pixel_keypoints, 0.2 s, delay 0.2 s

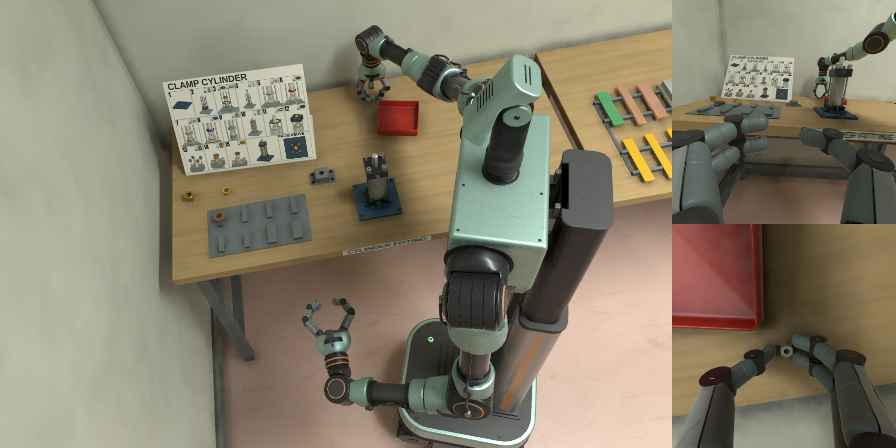R 126 -429 1996, 9 54 84, -100 4 8, 18, tips 0 -18 145, 12 17 147, -12 17 147. L -27 198 1545, -18 -87 46, 98 -19 2, 29, tips 0 24 129, 12 -23 131, -12 -23 131. Base. Camera 2317, -9 -54 -84

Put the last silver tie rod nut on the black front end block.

R535268500541308500533309500t500503499i500496499m500496499 L497678500497609500482615500t500500500i500501500m500500500 B500500500
